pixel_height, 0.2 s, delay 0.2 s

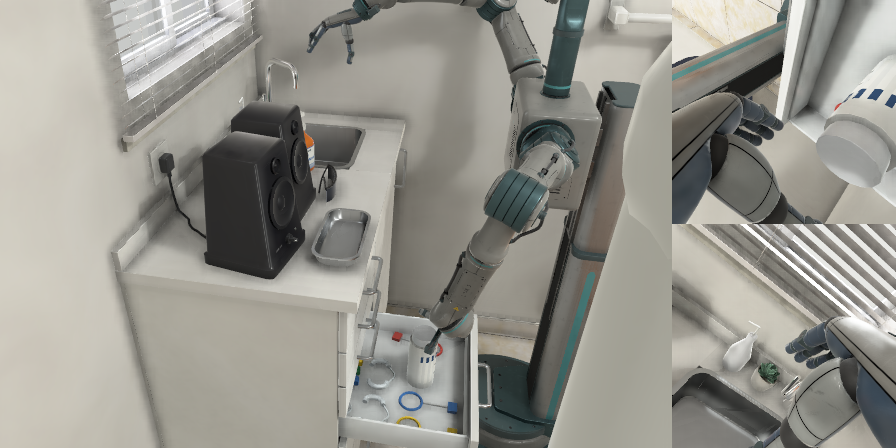R -17 433 1581, -21 98 -4, -97 -20 16, 93, tips 15 -10 122, 21 103 119, 4 105 123, -13 105 119, -28 102 98. L 267 965 1093, -34 45 82, -86 -51 -8, 93, tips 15 8 122, 21 -102 119, 4 -103 122, -13 -104 120, -29 -100 99. Camera 1161, 0 53 85, 100 0 0

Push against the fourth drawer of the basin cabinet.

R329053728t500500500 L441311177482514538500t500500500r500500500l500499500
